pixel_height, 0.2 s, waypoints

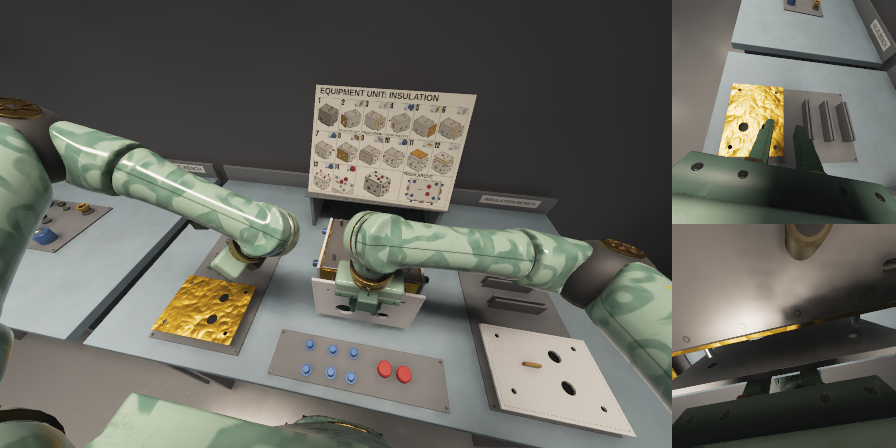R 57 444 200, 0 100 0, 98 0 -18, 31. L -239 398 282, -66 71 25, 35 0 94, 28. Base. Camera 574, 0 71 70, 100 0 0

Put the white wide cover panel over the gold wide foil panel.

R364305129500500500469 B500500500
